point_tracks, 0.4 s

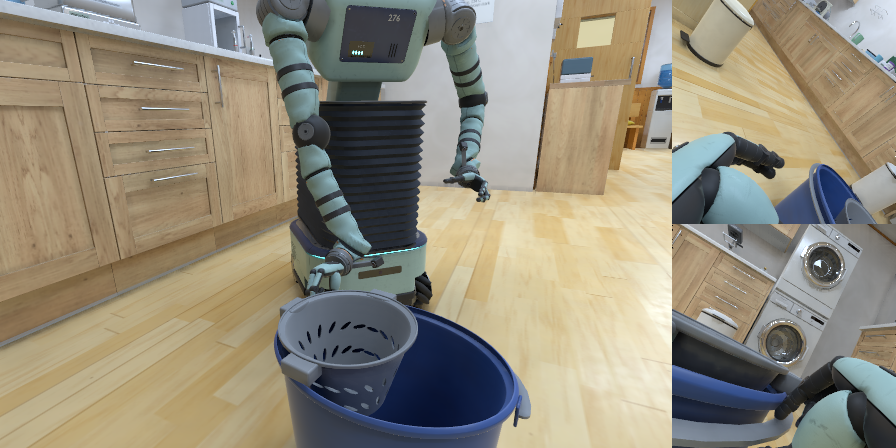R -30 165 705, -11 88 -46, -61 -43 -67, 16, tips 12 19 105, 13 59 105, 5 37 62. L 329 -92 920, -75 27 -61, -66 -45 61, 81, tips 13 10 103, 18 -89 104, 3 -89 105. Camera 599, -3 -96 -28
0: (327.4, 251.0, 0.760)
1: (325.7, 308.9, 0.717)
2: (314.1, 303.9, 0.693)
3: (0.012, 0.019, 0.105)
4: (0.013, 0.059, 0.105)
5: (0.005, 0.037, 0.062)
10: (485.2, 178.3, 0.993)
11: (446.0, 180.0, 0.950)
12: (480.0, 195.0, 0.889)
13: (0.013, 0.010, 0.103)
14: (0.018, -0.089, 0.104)
15: (0.003, -0.089, 0.105)

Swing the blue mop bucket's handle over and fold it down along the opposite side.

0: (327.3, 251.0, 0.760)
1: (323.1, 307.8, 0.711)
2: (316.7, 305.1, 0.698)
3: (0.013, 0.029, 0.103)
4: (0.014, 0.049, 0.104)
5: (0.005, 0.037, 0.061)
